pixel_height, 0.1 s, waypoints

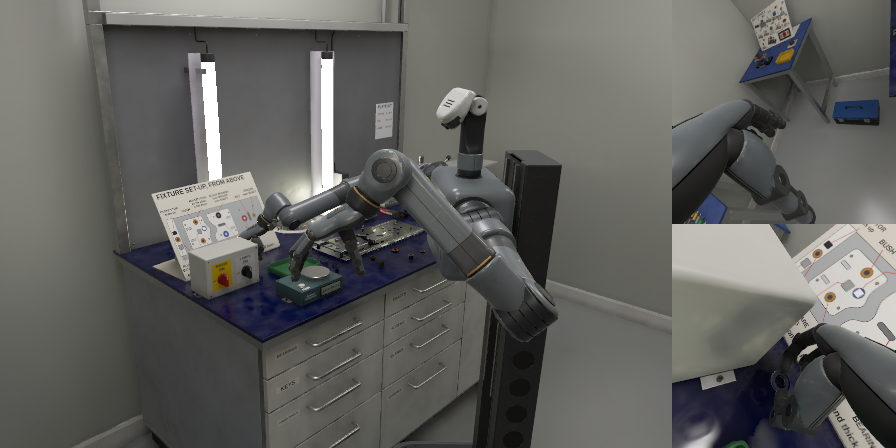R -293 706 1710, -1 100 -1, -100 -1 7, 11, tips 17 26 108, 25 64 109, 6 44 69, -13 41 62. L -12 406 948, 0 100 0, 100 0 -1, 96, tips 17 13 122, 29 -106 123, 6 -107 125, -18 -107 121. Base. Camera 733, 0 32 95, 100 0 0

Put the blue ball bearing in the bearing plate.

R247260029500499499489t501507497i499491496m500500498r500501498 L327268325 B500500500
